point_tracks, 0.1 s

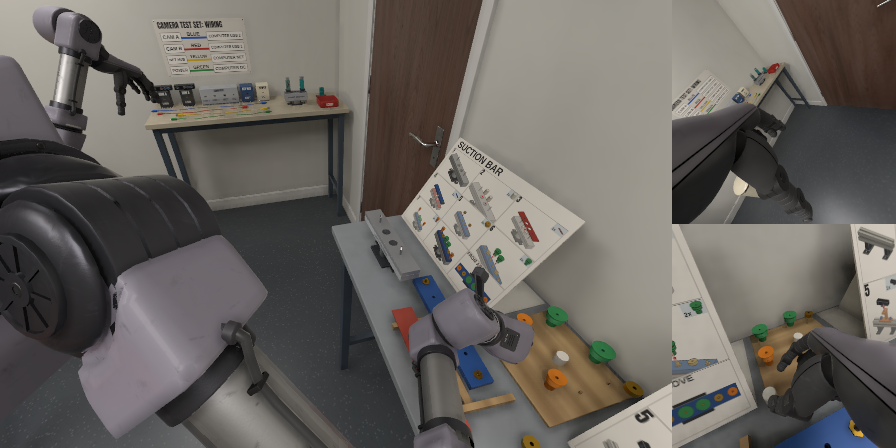R 338 213 647, 18 23 96, 90 34 -25, 21, tips 15 21 124, 23 71 126, 5 43 74, -11 40 66, -27 38 59. L -556 -337 873, -1 79 62, -35 58 -74, 96, tips 15 12 123, 26 -105 124, 5 -106 125, -16 -106 122, -40 -102 103. Base. Camera 623, 1 -79 -62
0: (518.8, 330.8, 0.532)
1: (486.4, 320.5, 0.652)
2: (506.7, 328.9, 0.642)
3: (0.015, 0.021, 0.124)
4: (0.023, 0.071, 0.126)
5: (0.005, 0.043, 0.074)
6: (-0.011, 0.040, 0.066)
7: (-0.027, 0.038, 0.059)
10: (120.3, 56.1, 0.799)
11: (120.5, 110.0, 0.830)
12: (154.3, 98.0, 0.916)
13: (0.015, 0.012, 0.123)
14: (0.026, -0.105, 0.124)
15: (0.005, -0.106, 0.125)
16: (-0.016, -0.106, 0.122)
17: (-0.040, -0.102, 0.103)
base: (0.000, 0.000, 0.000)

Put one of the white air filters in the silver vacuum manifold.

0: (511.4, 331.2, 0.549)
1: (481.7, 320.6, 0.669)
2: (501.4, 328.9, 0.658)
3: (0.016, 0.022, 0.124)
6: (-0.011, 0.041, 0.066)
10: (120.1, 55.9, 0.799)
11: (120.3, 109.8, 0.831)
12: (154.1, 97.8, 0.916)
